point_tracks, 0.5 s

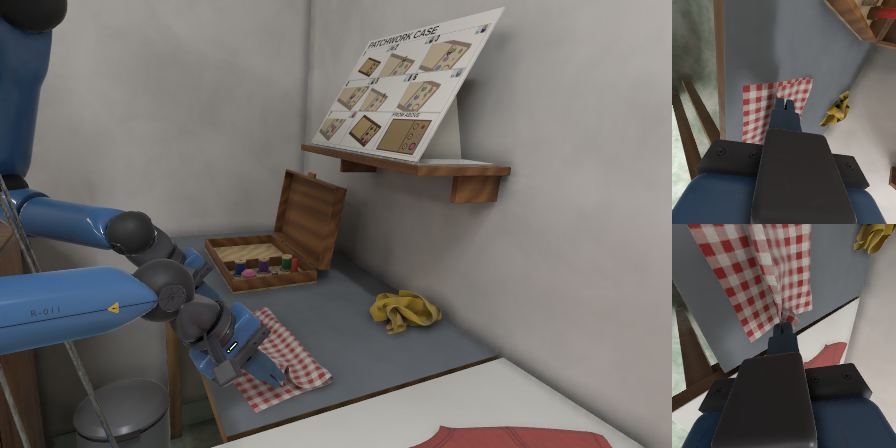R -96 227 616, 51 66 55, 65 -72 26, 2. L -241 161 832, 51 66 56, 66 -71 24, 2. Base. Camera 420, 6 -97 -24
0: (218.1, 333.0, 0.550)
1: (266.4, 379.6, 0.613)
2: (276.3, 367.9, 0.619)
10: (173.4, 267.3, 0.765)
11: (220.2, 298.4, 0.834)
12: (212.5, 306.5, 0.829)
base: (0.000, 0.000, 0.000)

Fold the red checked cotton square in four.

0: (203.4, 347.3, 0.544)
1: (256.6, 389.6, 0.609)
2: (265.7, 378.2, 0.613)
10: (162.5, 277.7, 0.759)
11: (212.1, 306.5, 0.829)
12: (205.1, 314.3, 0.825)
